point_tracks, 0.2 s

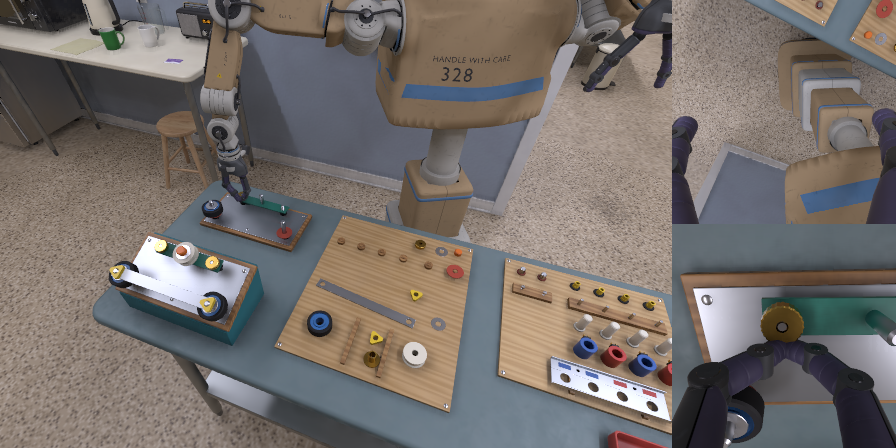R -291 -79 1091, -1 73 69, 91 29 -29, 0, tips 0 -3 145, 0 3 145. L 572 -278 716, 0 70 71, -99 8 -8, 126, tips 0 75 146, 0 -74 147. Base. Camera 1653, 0 -70 -71
0: (230.7, 163.2, 1.008)
1: (235.3, 195.9, 1.093)
2: (240.8, 197.7, 1.088)
3: (0.000, -0.003, 0.145)
4: (0.000, 0.003, 0.145)
10: (664.7, 14.3, 0.630)
11: (590.5, 83.8, 0.710)
12: (659.4, 80.2, 0.722)
13: (0.000, 0.075, 0.146)
14: (0.000, -0.074, 0.147)
base: (0.000, 0.000, 0.000)

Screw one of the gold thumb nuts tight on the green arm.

0: (233.4, 160.8, 1.018)
1: (238.6, 192.3, 1.107)
2: (243.8, 194.4, 1.100)
3: (0.000, 0.018, 0.131)
4: (0.000, -0.029, 0.123)
10: (664.9, 14.0, 0.631)
11: (590.7, 83.5, 0.710)
12: (659.5, 79.9, 0.722)
